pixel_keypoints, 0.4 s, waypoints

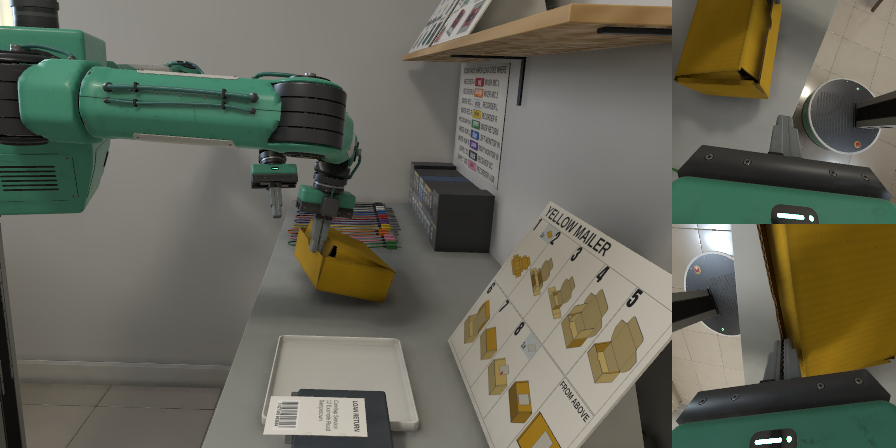R -40 47 1178, -20 96 21, 94 13 30, 2. L -143 -28 1375, 11 94 -32, -97 3 -24, 0. Base. Camera 457, 3 -97 -25

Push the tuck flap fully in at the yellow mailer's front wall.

R468471496466554503474553500 L441422475440490473449489473 B500500500
